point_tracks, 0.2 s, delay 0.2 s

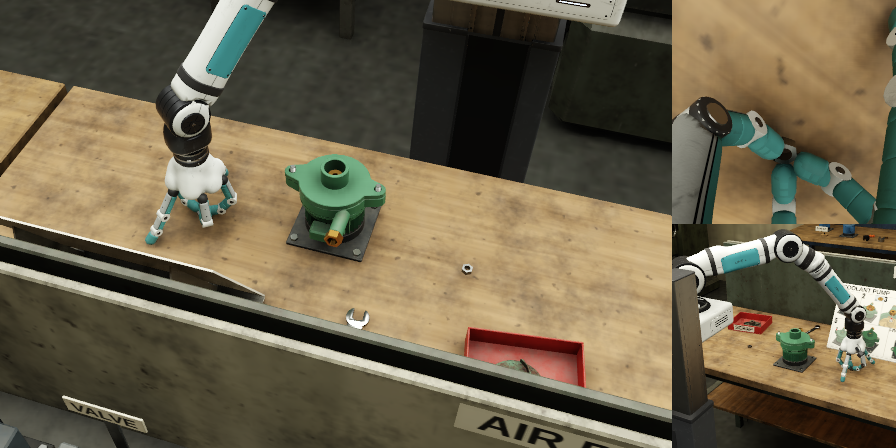R -245 -19 1437, -1 65 76, 82 44 -36, 13, tips 0 -14 132, 100 -32 139, 9 12 132, -8 11 132, -101 -33 139. Base. Camera 1090, 1 -65 -76
0: (193.0, 166.8, 1.346)
1: (194.6, 208.7, 1.443)
2: (208.4, 216.5, 1.431)
3: (0.000, -0.014, 0.132)
4: (0.100, -0.032, 0.139)
5: (0.009, 0.012, 0.132)
6: (-0.008, 0.011, 0.132)
7: (-0.101, -0.033, 0.139)
base: (0.000, 0.000, 0.000)

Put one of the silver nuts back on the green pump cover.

0: (191.9, 163.8, 1.339)
1: (196.5, 207.7, 1.434)
2: (204.9, 212.4, 1.427)
3: (0.000, -0.010, 0.130)
4: (0.092, -0.030, 0.144)
5: (0.007, 0.008, 0.130)
6: (-0.007, 0.009, 0.130)
